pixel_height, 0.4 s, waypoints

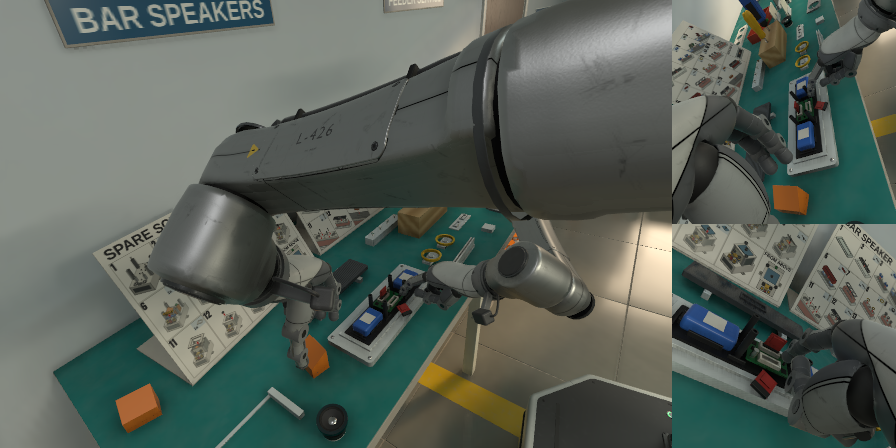R 139 515 529, -16 97 20, -58 -25 77, 0, tips 28 88 100, 31 121 130, 6 44 73, -11 41 67. L -64 347 333, 0 100 0, -30 0 -95, 66, tips 12 -10 134, 26 -92 135, 7 -92 135, -11 -44 71. Base. Camera 565, -5 49 87, 99 11 0

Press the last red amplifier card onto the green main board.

R433311047500500500500t500497502i500498500m500500497r500500496 L316332218500500500501t500500500i500500500m500500500r500500500 B500500500
